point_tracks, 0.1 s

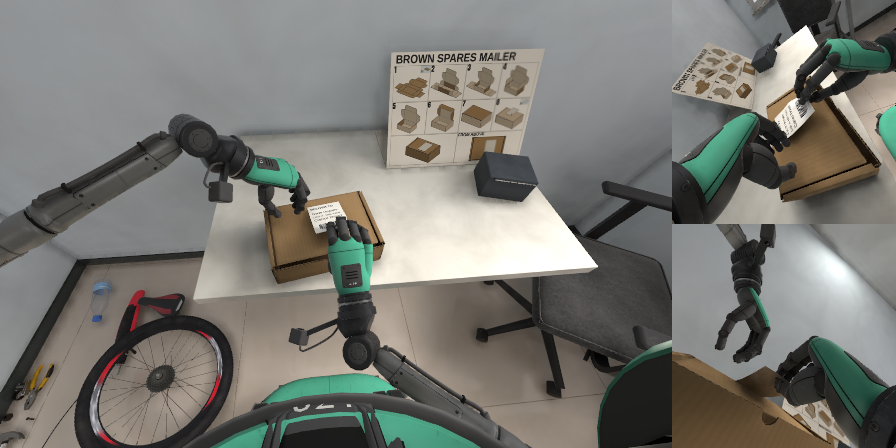R -4 8 513, -14 -58 81, -5 -81 -59, 0, tips 15 39 123, 21 51 125, 4 52 125, -12 47 122, -28 49 109. L -103 -29 538, -1 60 80, -93 28 -22, 25, tips 15 -27 124, 21 -67 125, 4 -67 125, -13 -67 122, -27 -69 109. Base. Head -5 48. Camera 535, 1 -59 -80
0: (342.8, 270.7, 0.416)
1: (333.4, 231.0, 0.519)
2: (332.9, 223.0, 0.507)
3: (0.015, 0.039, 0.123)
4: (0.021, 0.051, 0.125)
5: (0.004, 0.052, 0.125)
6: (-0.012, 0.047, 0.122)
7: (-0.028, 0.049, 0.109)
10: (275.7, 164.5, 0.441)
11: (275.4, 212.0, 0.533)
12: (296.4, 206.2, 0.543)
13: (0.015, -0.027, 0.124)
14: (0.021, -0.067, 0.125)
15: (0.004, -0.067, 0.125)
16: (-0.013, -0.067, 0.122)
17: (-0.027, -0.069, 0.109)
base: (0.000, 0.000, 0.000)
head: (-0.087, 0.836)

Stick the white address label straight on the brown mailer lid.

0: (343.0, 274.5, 0.422)
1: (333.9, 235.5, 0.526)
2: (333.3, 227.6, 0.515)
3: (0.016, 0.046, 0.121)
4: (0.020, 0.046, 0.123)
5: (0.004, 0.051, 0.124)
6: (-0.012, 0.048, 0.121)
10: (275.7, 164.6, 0.441)
11: (275.4, 212.0, 0.533)
12: (296.5, 206.2, 0.543)
